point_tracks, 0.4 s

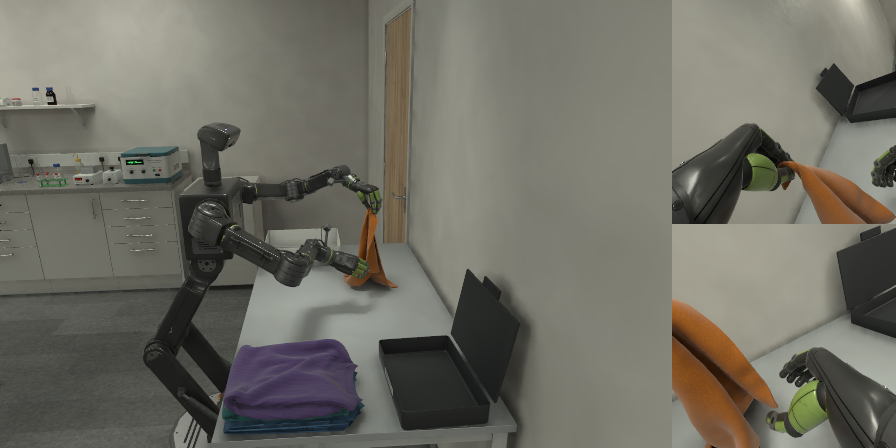R 92 165 1810, 48 34 81, 81 16 -56, 50, tips 15 14 125, 21 79 126, 4 79 125, -12 79 122, -28 82 109. L 150 -52 1842, 35 94 1, -69 25 68, 0, tips 15 -40 126, 22 -53 126, 4 -49 127, -13 -47 122, -27 -48 109. Base. Camera 852, -2 -95 -30
0: (344.1, 256.1, 1.713)
1: (350.9, 262.8, 1.829)
2: (365.8, 266.6, 1.790)
3: (0.015, 0.014, 0.125)
4: (0.021, 0.079, 0.126)
5: (0.004, 0.079, 0.125)
6: (-0.012, 0.079, 0.122)
7: (-0.028, 0.082, 0.109)
10: (362.2, 182.0, 1.841)
11: (370.6, 210.7, 1.849)
12: (374.3, 209.4, 1.835)
13: (0.015, -0.040, 0.126)
14: (0.022, -0.053, 0.126)
15: (0.004, -0.049, 0.127)
16: (-0.013, -0.047, 0.122)
17: (-0.027, -0.048, 0.109)
base: (0.000, 0.000, 0.000)

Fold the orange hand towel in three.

0: (347.8, 255.9, 1.747)
1: (354.7, 262.5, 1.863)
2: (369.3, 266.1, 1.823)
3: (0.014, 0.015, 0.125)
7: (-0.027, 0.081, 0.109)
10: (362.1, 182.0, 1.841)
11: (370.5, 210.7, 1.849)
12: (374.3, 209.3, 1.835)
13: (0.020, -0.083, 0.102)
14: (0.018, -0.028, 0.114)
15: (0.005, -0.035, 0.119)
17: (-0.028, -0.049, 0.109)
